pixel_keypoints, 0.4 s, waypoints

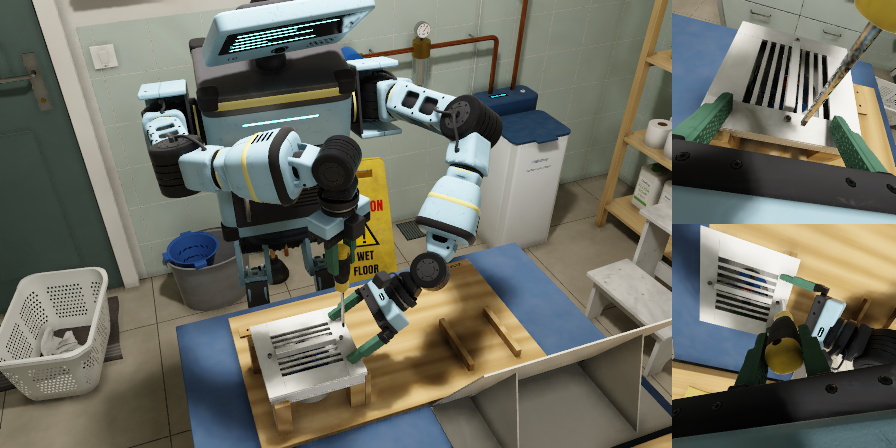R 10 69 1077, 4 80 60, 68 -46 58, 33. L 16 217 1163, -79 60 11, -30 -55 78, 110. Base. Camera 988, -3 -81 -59

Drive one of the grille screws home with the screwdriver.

R500482493499568502507559485 L556613503497634504518702504 B500500500
